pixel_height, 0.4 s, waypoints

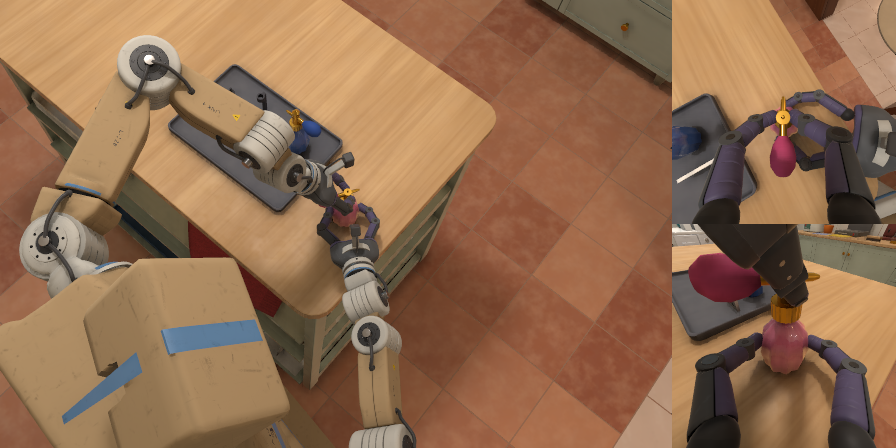R 83 1260 590, -13 34 93, 99 1 14, 47, tips 0 -31 146, 0 32 146. L 82 1191 594, 53 82 22, 39 0 -92, 9, tips 0 12 146, 0 -13 146. Base. Camera 1298, 5 91 41, 100 -5 0

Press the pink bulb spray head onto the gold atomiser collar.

R344210039500500500485t500517495i500476493 L337175149502494498511t500507500i500494500 B500500500
